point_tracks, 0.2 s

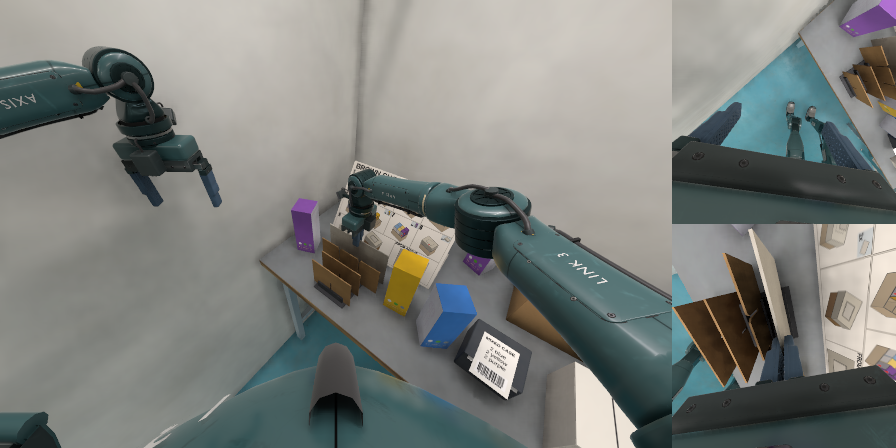R 67 54 701, -1 75 66, 63 -51 58, 4. L -299 -49 447, -1 75 66, 100 1 0, 110. Base. Head 0 42. Camera 648, 0 -74 -67
0: (359.3, 210.1, 0.621)
1: (354.1, 242.4, 0.694)
2: (358.5, 238.2, 0.708)
10: (152.9, 138.4, 0.367)
11: (217.4, 198.9, 0.447)
12: (152.4, 198.0, 0.447)
base: (0.000, 0.000, 0.000)
head: (0.000, 0.731)

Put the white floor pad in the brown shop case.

0: (359.2, 210.1, 0.621)
1: (354.3, 242.2, 0.695)
2: (358.1, 238.5, 0.706)
head: (0.002, 0.731)
